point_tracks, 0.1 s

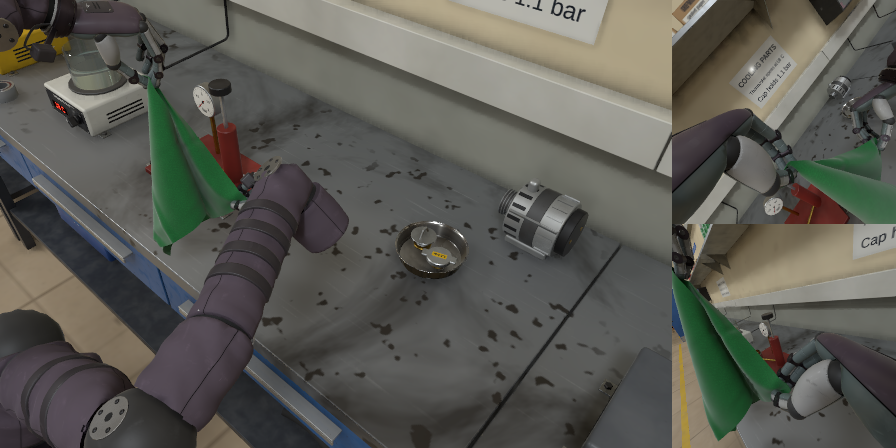R -170 -40 979, -72 26 64, 27 -75 60, 0, tips 15 35 140, 21 47 142, 4 42 141, -13 43 136, -28 45 121. L -299 -233 901, 21 50 84, -85 51 -9, 0, tips 14 -34 140, 21 -45 142, 4 -45 141, -13 -43 136, -27 -44 121. Camera 856, 0 -73 -68
0: (283.1, 178.7, 0.902)
1: (235.5, 204.2, 0.973)
2: (239.8, 195.9, 0.985)
3: (0.015, 0.035, 0.140)
4: (0.021, 0.047, 0.142)
5: (0.004, 0.042, 0.141)
6: (-0.013, 0.043, 0.136)
7: (-0.028, 0.045, 0.121)
10: (108.2, 17.6, 0.800)
11: (143.6, 80.8, 0.900)
12: (154.6, 74.8, 0.902)
13: (0.014, -0.034, 0.140)
14: (0.021, -0.045, 0.142)
15: (0.004, -0.045, 0.141)
16: (-0.013, -0.043, 0.136)
17: (-0.027, -0.044, 0.121)

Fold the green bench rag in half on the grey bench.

0: (289.1, 174.6, 0.850)
1: (249.9, 206.6, 0.934)
2: (254.6, 197.8, 0.946)
3: (0.016, 0.049, 0.136)
4: (0.020, 0.038, 0.138)
5: (0.004, 0.040, 0.139)
10: (114.3, 26.5, 0.810)
11: (151.3, 87.8, 0.910)
12: (161.9, 80.9, 0.912)
13: (0.016, -0.048, 0.136)
14: (0.020, -0.036, 0.137)
15: (0.004, -0.040, 0.139)
17: (-0.027, -0.045, 0.121)
